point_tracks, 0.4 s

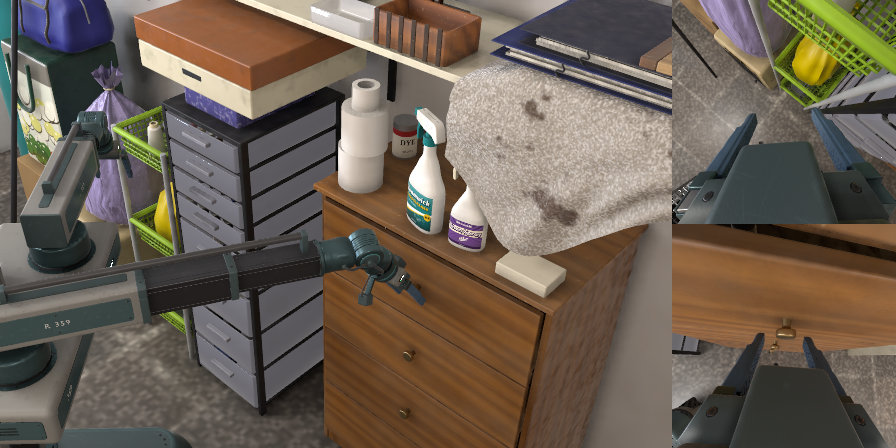R 168 161 1817, 45 46 76, 71 33 -62, 56. L -635 -144 2274, -1 49 87, 100 -1 2, 80. Camera 1279, 0 -81 -58
0: (387.3, 271.7, 1.725)
1: (395.7, 287.1, 1.840)
2: (421.4, 299.9, 1.793)
10: (102.7, 148.4, 2.169)
11: (130.4, 172.4, 2.275)
12: (95.2, 172.6, 2.273)

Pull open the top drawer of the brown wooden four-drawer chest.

0: (392.1, 268.1, 1.734)
1: (400.3, 283.7, 1.849)
2: (425.9, 296.2, 1.802)
10: (102.7, 148.4, 2.169)
11: (130.4, 172.3, 2.275)
12: (95.2, 172.5, 2.273)
